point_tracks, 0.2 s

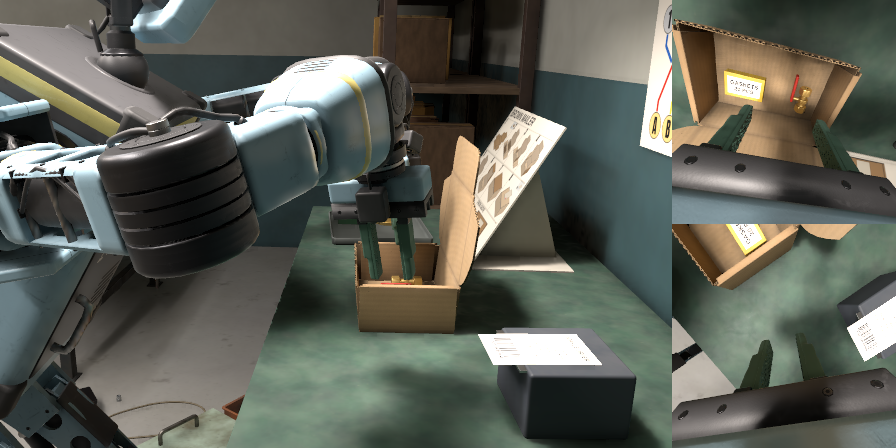R 68 53 793, 16 92 36, 93 -2 -37, 30. L 101 8 1037, 15 96 25, 2 -26 97, 76. Base. Camera 1253, 1 -97 -26
0: (377.3, 172.5, 0.750)
1: (371.3, 266.4, 0.802)
2: (411.2, 266.6, 0.784)
10: (389.2, 153.2, 1.006)
11: (396.6, 220.0, 1.083)
12: (401.0, 236.2, 0.991)
base: (0.000, 0.000, 0.000)

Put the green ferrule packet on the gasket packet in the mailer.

0: (377.0, 172.0, 0.750)
1: (371.1, 265.9, 0.802)
2: (411.0, 266.0, 0.784)
10: (378.9, 146.6, 1.078)
11: (386.2, 209.6, 1.155)
12: (389.4, 224.0, 1.062)
